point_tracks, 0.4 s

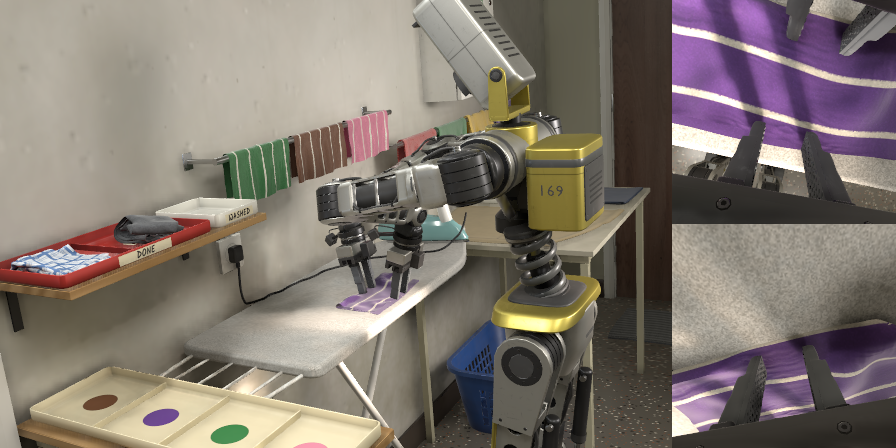R 78 158 1937, 28 95 12, 53 -25 81, 36. L 155 164 1878, -11 93 36, 51 -26 82, 36. Base. Camera 1513, -10 -97 -24
0: (352.9, 240.1, 1.923)
1: (360.2, 288.6, 1.915)
2: (371.2, 281.7, 1.960)
10: (405.1, 245.1, 1.835)
11: (403.0, 286.1, 1.901)
12: (393.1, 293.5, 1.855)
base: (0.000, 0.000, 0.000)

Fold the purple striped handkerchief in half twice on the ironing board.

0: (353.7, 241.8, 1.923)
1: (361.5, 289.9, 1.917)
2: (371.3, 283.7, 1.958)
10: (404.9, 246.2, 1.836)
11: (402.2, 287.6, 1.899)
12: (393.4, 294.2, 1.858)
